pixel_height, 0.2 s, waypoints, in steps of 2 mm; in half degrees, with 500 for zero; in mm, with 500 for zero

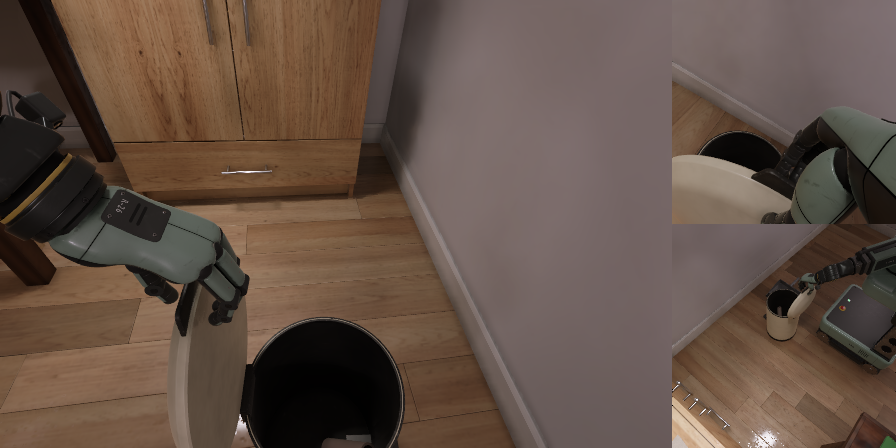R -122 305 199, 0 100 0, 100 0 6, 35, tips 15 22 124, 21 72 125, 4 72 125, -12 72 122. Camera 900, 5 70 71, 100 -7 0

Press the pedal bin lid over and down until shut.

R201291298500500502499t500500500i500500500m500500500r500500500
